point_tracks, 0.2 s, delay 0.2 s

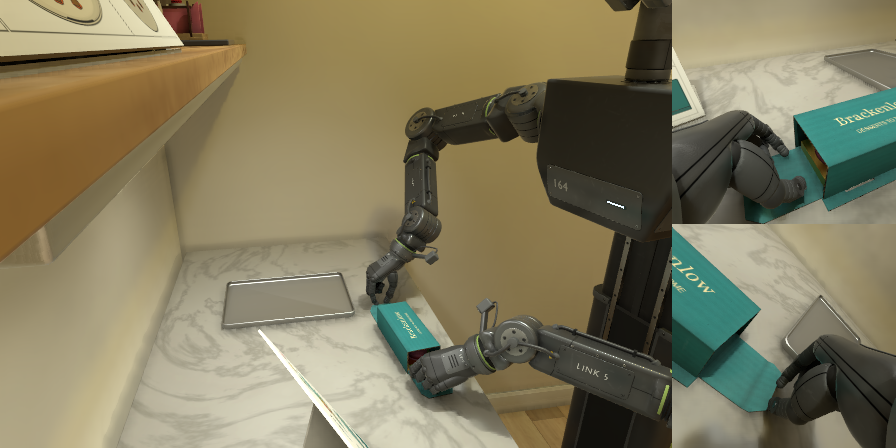R 106 180 1082, 1 93 37, -97 11 -23, 5, tips 11 27 104, 13 52 105, 5 37 62, -8 34 55, -18 33 50. L 168 276 853, -15 55 82, 96 -10 24, 16, tips 16 -21 103, 14 -61 104, 5 -37 61, -8 -34 54, -18 -33 49. Base. Camera 1408, -2 -93 -37
0: (381.6, 253.6, 1.037)
1: (385.3, 299.0, 1.084)
2: (375.3, 300.6, 1.079)
3: (0.011, 0.027, 0.104)
4: (0.013, 0.052, 0.105)
5: (0.005, 0.037, 0.062)
6: (-0.008, 0.034, 0.055)
7: (-0.018, 0.033, 0.050)
10: (448.8, 351.1, 0.755)
11: (434.7, 370.6, 0.857)
12: (416.9, 374.0, 0.849)
13: (0.016, -0.021, 0.103)
14: (0.014, -0.061, 0.104)
15: (0.005, -0.037, 0.061)
16: (-0.008, -0.034, 0.054)
17: (-0.018, -0.033, 0.049)
base: (0.000, 0.000, 0.000)

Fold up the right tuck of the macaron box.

0: (383.8, 246.5, 1.015)
1: (387.7, 293.3, 1.062)
2: (377.6, 294.8, 1.056)
3: (0.014, 0.027, 0.105)
10: (447.9, 355.4, 0.760)
11: (436.5, 374.0, 0.864)
12: (415.8, 378.4, 0.854)
13: (0.013, -0.016, 0.104)
14: (0.012, -0.063, 0.105)
15: (0.005, -0.037, 0.060)
base: (0.000, 0.000, 0.001)
